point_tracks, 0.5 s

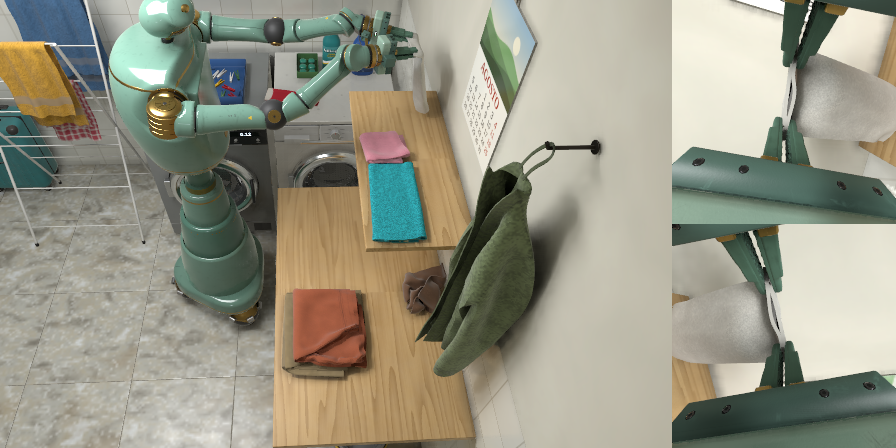R 240 -538 1586, 94 -17 29, 11 -64 -76, 5. L 236 -607 1641, 97 23 -2, -12 57 82, 6. Base. Camera 2450, 3 -60 -80
0: (376.5, 54.5, 1.551)
1: (410.8, 55.0, 1.595)
2: (412.5, 47.9, 1.576)
10: (371.8, 27.6, 1.644)
11: (406.9, 39.5, 1.652)
12: (408.8, 32.4, 1.630)
base: (0.000, 0.000, 0.000)

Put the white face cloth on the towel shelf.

0: (381.2, 55.3, 1.554)
1: (415.5, 55.0, 1.596)
2: (417.0, 49.3, 1.580)
10: (376.0, 27.8, 1.645)
11: (411.0, 39.6, 1.653)
12: (413.0, 32.3, 1.631)
